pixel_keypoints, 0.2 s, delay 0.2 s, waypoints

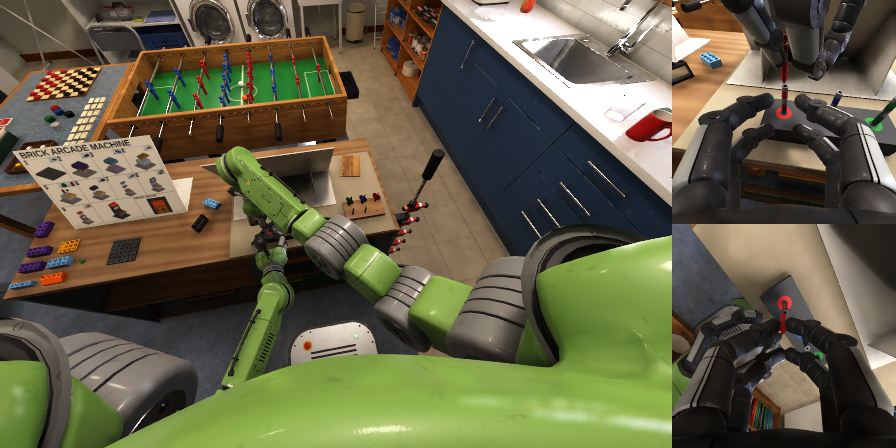R -230 -11 751, 0 49 87, 34 -82 46, 2, tips 18 -10 146, 18 9 146, -18 7 146, -18 -5 146. L -234 44 783, -30 -61 74, 95 -27 16, 20, tips 18 18 146, 18 -18 146, -18 -18 146, -18 18 147. Base. Camera 1544, 0 -49 -87

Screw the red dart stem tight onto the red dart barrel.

R421462500431496503433491497t500504498i500493497m500494497r500507497 L436555500440514501426521499t500500500i500499500m500501500r500500500 B500500500
